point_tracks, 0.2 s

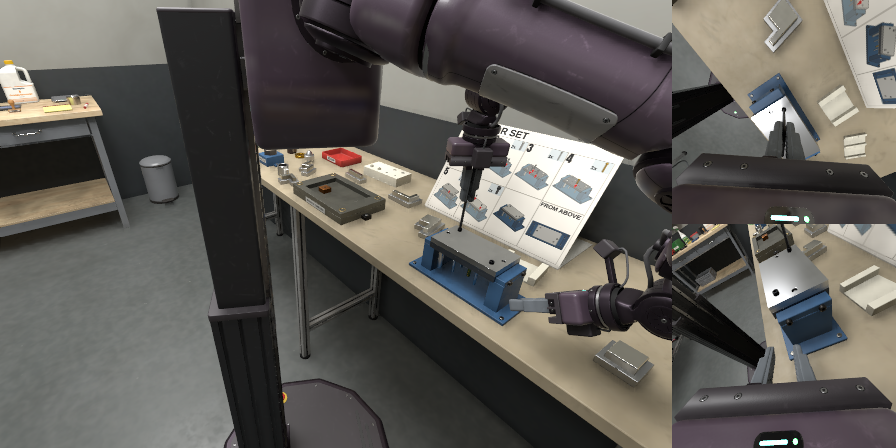R 342 148 641, -50 17 85, 86 4 50, 26. L 284 -63 758, 0 87 49, 100 2 -2, 5. Base. Camera 510, 1 -87 -49
0: (596.4, 305.5, 0.539)
1: (514.4, 304.5, 0.629)
2: (529.2, 302.7, 0.652)
10: (477.7, 139.4, 0.699)
11: (472.1, 194.2, 0.758)
12: (460.6, 194.0, 0.758)
base: (0.000, 0.000, 0.000)

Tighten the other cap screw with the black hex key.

0: (596.3, 305.8, 0.539)
1: (514.3, 304.7, 0.629)
2: (529.0, 302.9, 0.652)
10: (478.0, 139.0, 0.699)
11: (471.0, 192.9, 0.762)
12: (462.3, 194.7, 0.754)
